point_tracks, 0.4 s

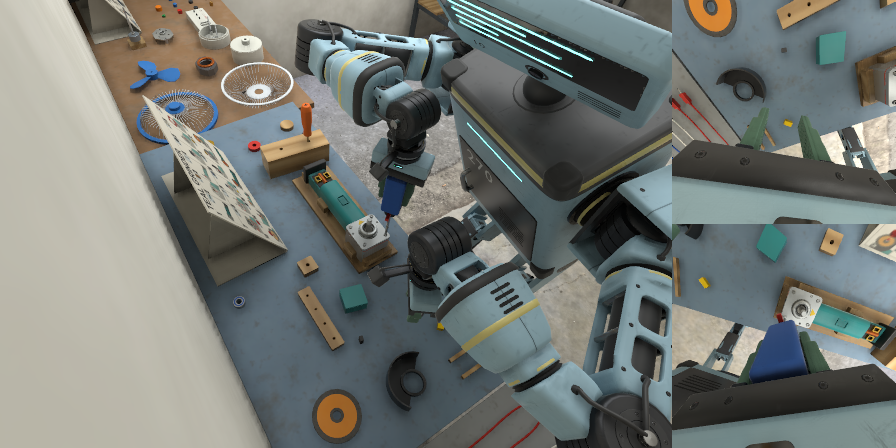R 124 -61 836, -3 60 80, -89 -38 25, 43. L 147 154 752, -3 59 81, 9 -80 59, 42. Base. Camera 861, 3 -59 -81
0: (403.1, 152.1, 0.741)
1: (407.3, 199.6, 0.829)
2: (379.7, 189.0, 0.844)
10: (425.3, 273.2, 0.655)
11: (411.5, 289.1, 0.770)
12: (412.4, 319.1, 0.734)
base: (0.000, 0.000, 0.000)

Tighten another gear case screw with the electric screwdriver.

0: (402.4, 154.3, 0.740)
1: (397.2, 197.4, 0.834)
2: (388.2, 193.8, 0.839)
10: (425.2, 273.1, 0.655)
11: (411.4, 289.1, 0.770)
12: (412.4, 319.0, 0.734)
